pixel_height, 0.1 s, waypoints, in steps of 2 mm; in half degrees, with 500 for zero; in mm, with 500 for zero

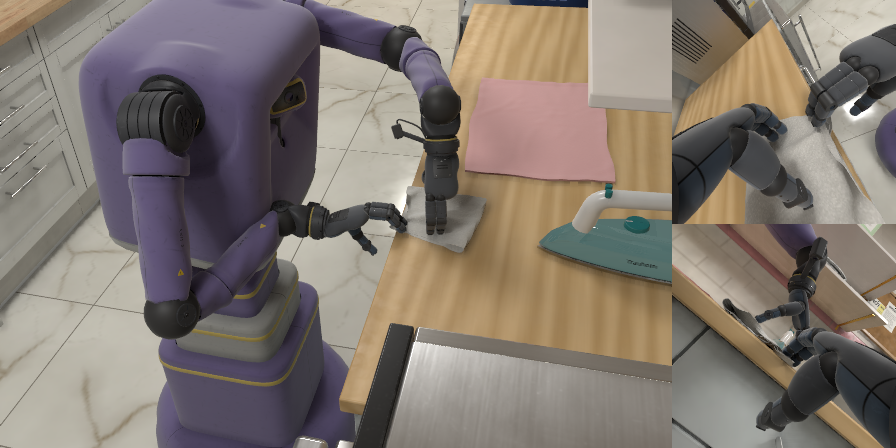R 43 850 1067, 74 66 -14, 65 -75 -12, 71, tips 16 -3 106, 26 84 106, 7 84 106. L 136 804 1085, 1 97 24, 0 -24 97, 75, tips 17 5 106, 26 -86 106, 7 -86 106. Camera 1730, -4 61 79, 100 6 0

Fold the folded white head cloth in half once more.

R383232445500499501492t500501500i500491501m500496501 L432210461502501500502t500500500i500498500m500498500
